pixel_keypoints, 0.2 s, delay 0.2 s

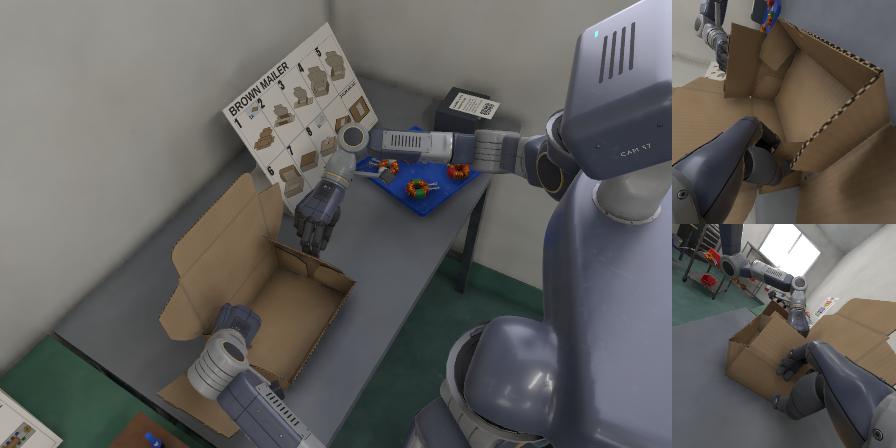R -38 51 1080, -16 87 46, -47 34 -81, 25, tips 15 26 124, 24 67 126, 6 66 125, -10 40 66, -21 39 60. L -198 223 991, -41 40 82, -42 71 -56, 0, tips 21 -39 124, 18 -52 125, 6 -45 63, -10 -43 56, -22 -42 51. Base. Camera 922, -6 -66 -75

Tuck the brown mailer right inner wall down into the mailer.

R489461501486530504475544500t500499500i500500500m500505501r500500500l500500500 L412666494393693496399679496t501462479i507536476m500501500r500500500l500500500 B500500500
